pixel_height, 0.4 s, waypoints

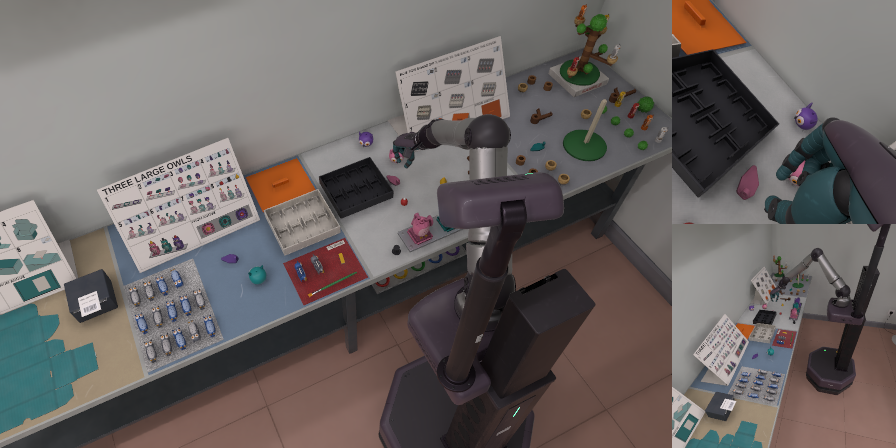R 155 1394 1245, -2 100 -1, -67 -1 74, 8, tips 15 30 125, 15 63 125, 7 44 74, -10 40 66, -21 39 59. Base. Camera 1526, -4 81 58, 100 5 0

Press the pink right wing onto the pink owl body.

R397171064501527498499t500500500i500499500m500499499r500500500l500500500 B500500500
